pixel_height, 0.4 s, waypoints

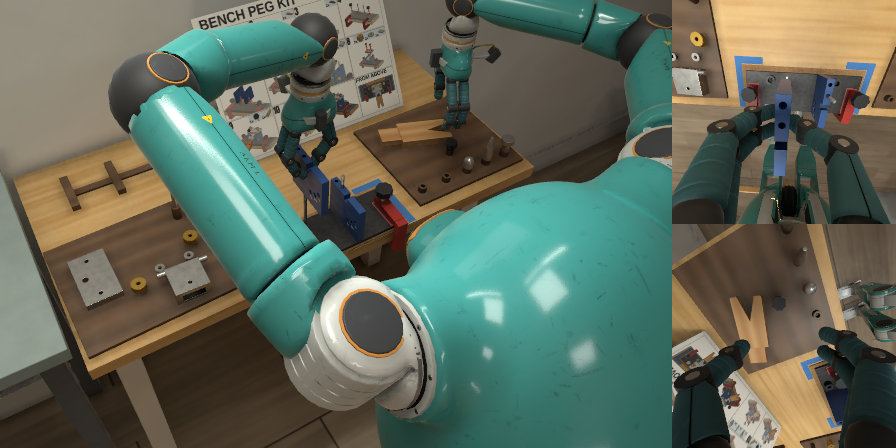R 238 793 997, 1 100 0, 17 0 -98, 76, tips 0 -47 146, 12 46 147, -12 46 147. L -26 743 776, -3 100 -2, 85 4 52, 7, tips 0 11 145, 12 -13 147, -12 -14 146. Base. Camera 934, 2 75 66, 100 -3 0

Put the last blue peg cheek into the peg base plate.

R445106141500500500501t500500500i500500500 L306167183500500500493t500469481i500526488m500525487 B500500500
